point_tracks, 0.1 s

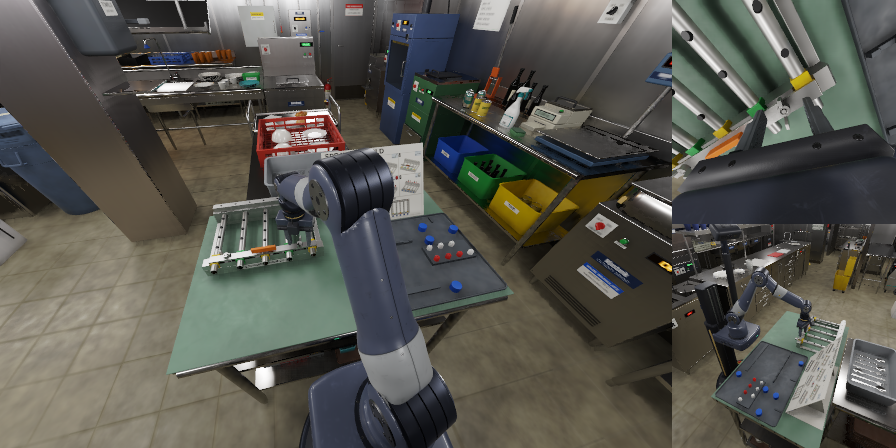R -124 59 762, 0 72 69, 100 6 -6, 54. Base. Camera 656, 0 -72 -69
0: (293.9, 213.8, 0.678)
1: (287.6, 239.6, 0.764)
2: (309.2, 240.9, 0.759)
base: (0.000, 0.000, 0.000)

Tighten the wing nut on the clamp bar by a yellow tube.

0: (293.9, 213.8, 0.678)
1: (287.7, 243.4, 0.751)
2: (308.9, 237.3, 0.771)
